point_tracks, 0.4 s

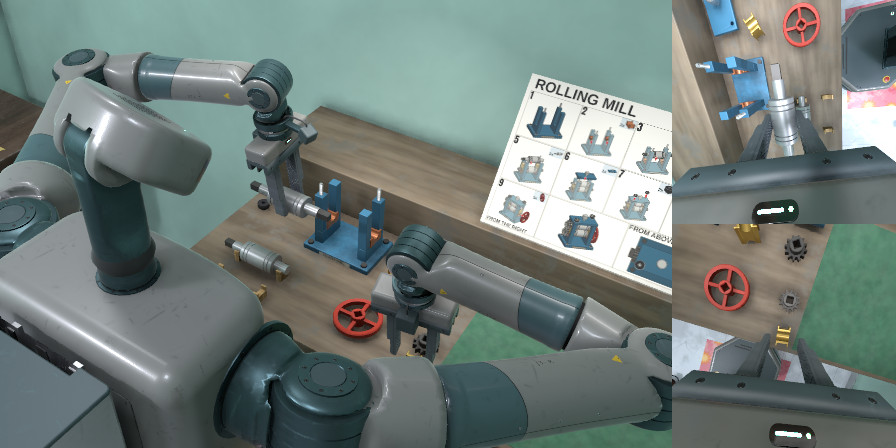R 130 215 1200, 6 66 75, 91 27 -31, 51. L -89 -45 1360, 10 72 69, -55 62 -56, 42. Base. Camera 1008, 1 -77 -64
0: (413.4, 310.0, 1.109)
1: (392.2, 343.5, 1.210)
2: (431.7, 357.0, 1.189)
10: (278.9, 150.3, 1.278)
11: (278.9, 209.5, 1.343)
12: (297.9, 190.0, 1.378)
base: (0.000, 0.000, 0.000)

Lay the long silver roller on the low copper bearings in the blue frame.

0: (413.4, 310.6, 1.109)
1: (392.1, 344.0, 1.210)
2: (431.6, 357.6, 1.189)
10: (330.4, 122.7, 1.298)
11: (329.3, 180.8, 1.366)
12: (344.0, 165.3, 1.396)
